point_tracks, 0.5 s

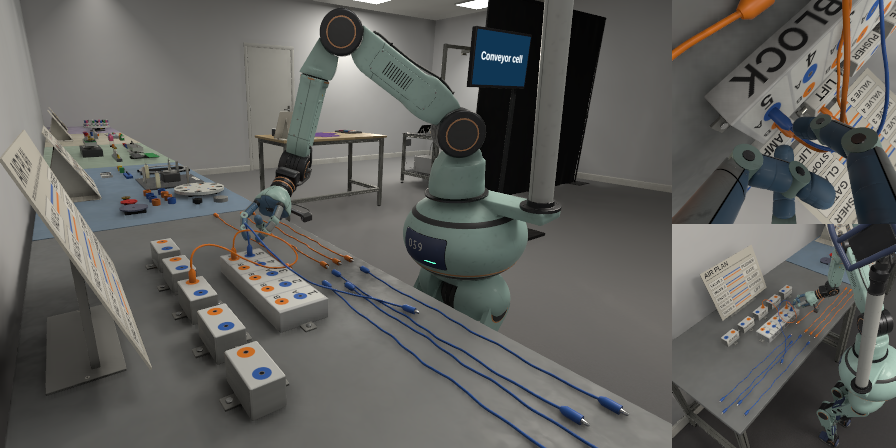R -190 33 950, -31 76 -57, -21 -64 -74, 26, tips 0 29 103, 15 9 146, -15 9 146. Base. Camera 390, 1 -95 -30
0: (274.5, 200.0, 1.018)
1: (257.8, 243.0, 0.967)
2: (250.8, 231.0, 0.933)
3: (0.000, 0.029, 0.103)
4: (0.015, 0.009, 0.146)
5: (-0.015, 0.009, 0.146)
base: (0.000, 0.000, 0.000)

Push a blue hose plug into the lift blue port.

0: (278.4, 164.4, 1.017)
1: (262.0, 205.6, 0.966)
2: (255.2, 192.3, 0.931)
3: (0.000, 0.028, 0.103)
